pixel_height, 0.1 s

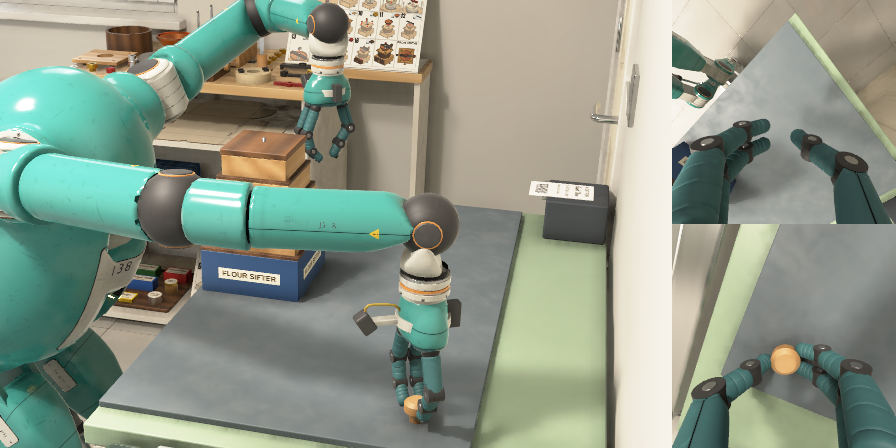R 109 650 1018, 0 100 -1, -26 0 96, 24, tips 0 -21 145, 12 20 147, -12 20 146. L -10 556 1718, 0 100 0, 87 0 49, 21, tips 0 16 146, 12 -23 146, -12 -22 146. Base. Camera 688, 0 38 93, 100 -1 0

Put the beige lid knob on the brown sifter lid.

R415385057500499500485t500510497i500492498m500492498 L326149133500500500499t500499499i500500500m500500500
